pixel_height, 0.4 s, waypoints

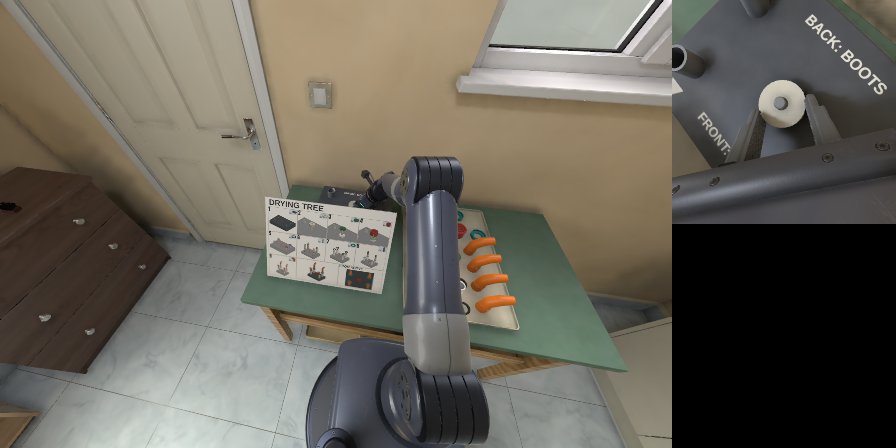R 87 687 663, -43 83 35, 63 0 77, 44. Base. Head 10 51. Camera 769, 0 77 63, 100 0 0

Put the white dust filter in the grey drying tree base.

R355206074500500500496 B500500500
